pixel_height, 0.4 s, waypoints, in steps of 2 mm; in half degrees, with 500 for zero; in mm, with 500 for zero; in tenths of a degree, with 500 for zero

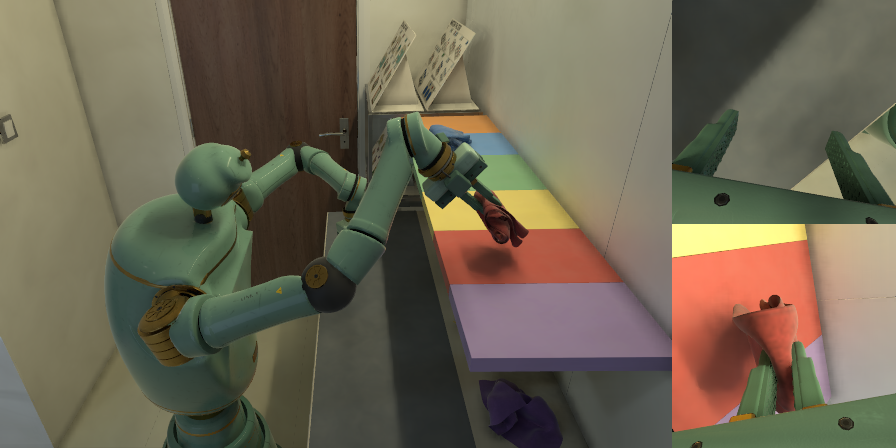R 273 427 819, 75 66 -2, 66 -75 -1, 14. L 50 765 1181, 12 99 -7, -87 7 -50, 80. Base. Camera 1767, -2 49 87, 100 3 0

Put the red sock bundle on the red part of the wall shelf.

R509212662500500497493 L361255501
